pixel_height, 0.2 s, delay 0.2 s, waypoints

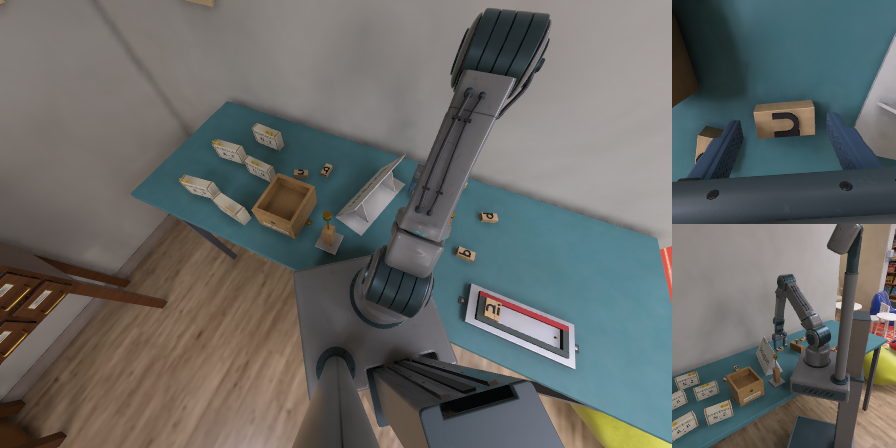R 326 710 493, 0 100 0, -93 0 36, 76. Base. Head -12 63. Camera 747, 0 89 45, 100 0 0

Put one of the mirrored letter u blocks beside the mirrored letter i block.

R419194025500500500500 E500499
